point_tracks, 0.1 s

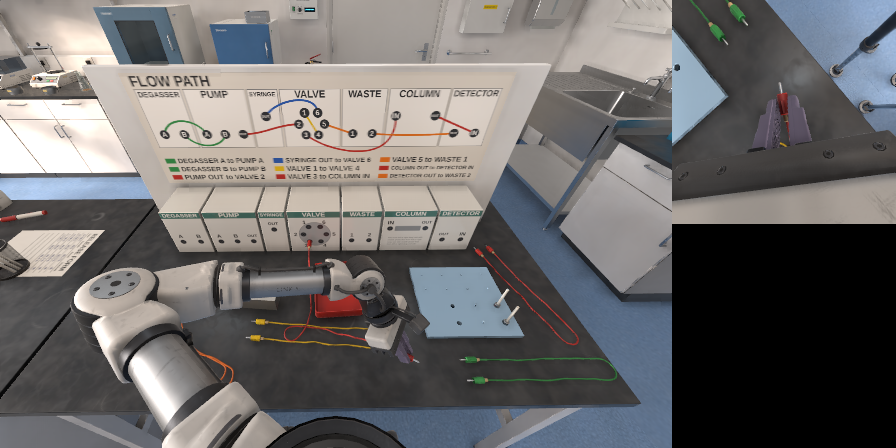R 149 277 582, 44 81 39, -46 58 -67, 11. Base. Head 0 41. Camera 664, 0 -75 -66
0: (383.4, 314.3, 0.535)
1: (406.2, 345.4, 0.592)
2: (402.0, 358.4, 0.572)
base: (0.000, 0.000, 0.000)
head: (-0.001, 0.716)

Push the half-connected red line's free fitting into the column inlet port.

0: (382.4, 307.0, 0.525)
1: (405.1, 337.7, 0.586)
2: (403.8, 346.4, 0.571)
head: (0.002, 0.716)
